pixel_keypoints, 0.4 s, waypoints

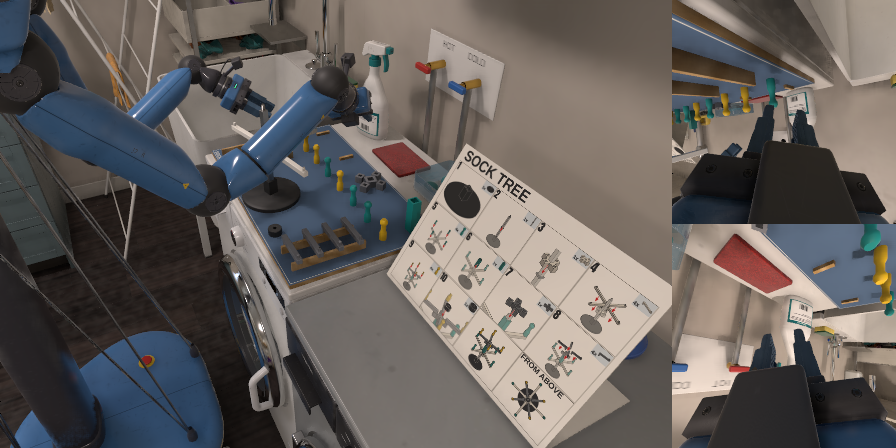R 60 -258 1220, 32 7 94, -94 10 31, 26. L -191 -315 1424, 85 42 32, 18 -80 57, 26. Base. Camera 1570, 0 -79 -62

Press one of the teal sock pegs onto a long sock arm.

R505315514522348518501361507 L392298500 B500500500
